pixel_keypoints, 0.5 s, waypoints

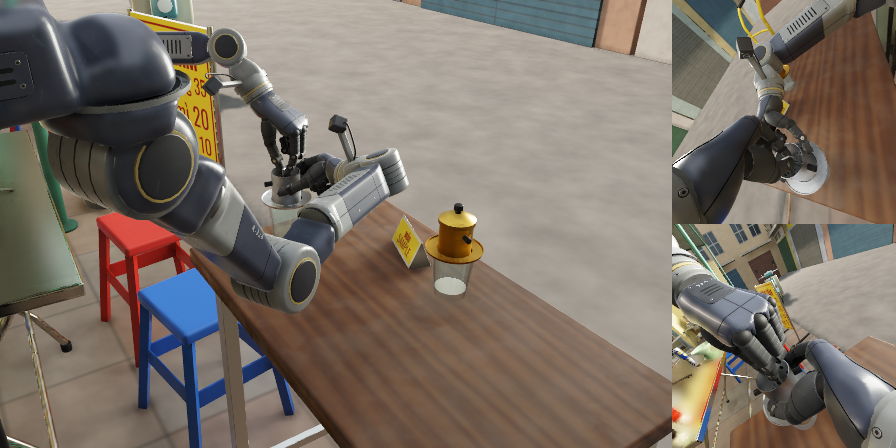R -90 -76 1188, -87 35 35, 15 -47 87, 49, tips 16 15 124, 24 79 125, 7 79 125, -10 43 56, -22 42 51. L -97 -106 1172, 0 88 48, -92 -19 34, 0, tips 15 -41 124, 17 -55 125, 7 -43 68, -10 -40 61, -21 -40 55. Base. Camera 1437, 0 -88 -48

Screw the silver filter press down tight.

R507404501449449506455432496t501525495i499489499m499490498r500500500l501500501 L446323500448411505449418495t502486495i502512495m500500496r500499496l500499497 B500500500
